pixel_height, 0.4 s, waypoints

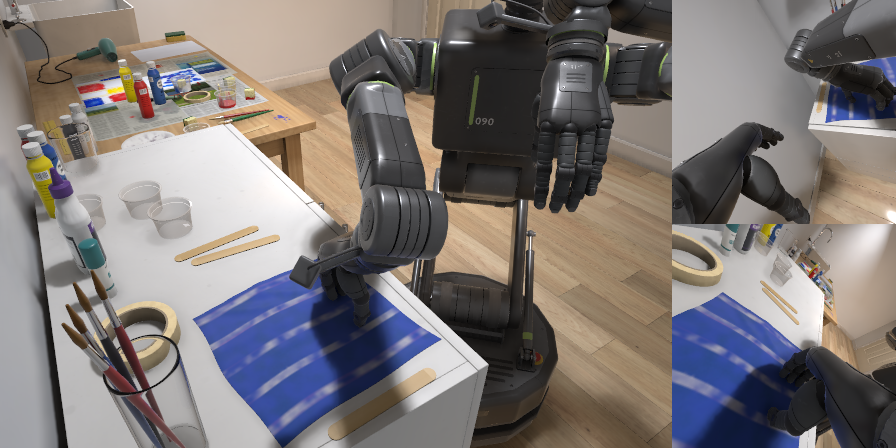R -2 464 469, 5 100 3, -51 0 86, 46, tips 15 17 124, 21 78 125, 4 77 125, -12 78 122, -27 80 109. L 248 305 526, 0 100 0, 24 0 97, 96, tips 15 12 123, 21 -106 124, 4 -106 125, -13 -107 122, -28 -104 102. Camera 482, -2 58 82, 100 4 0

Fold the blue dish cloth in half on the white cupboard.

R346306011500500500501i500500500m500500500r500501500l500500500 L541174177
